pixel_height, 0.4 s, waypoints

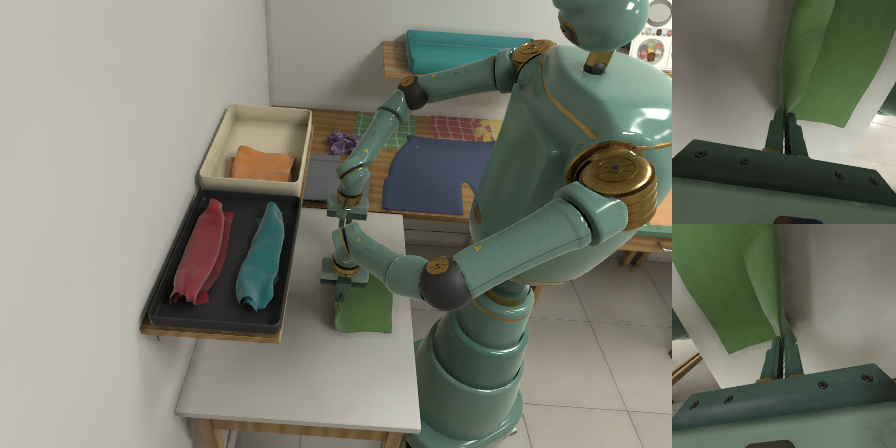R 71 927 966, -5 100 -7, -100 -5 5, 4. L 60 924 735, -5 100 7, 100 5 -4, 5. Base. Camera 1028, 4 68 73, 100 -5 0

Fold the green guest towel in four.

R346235090498499487499 L345298092500501487499
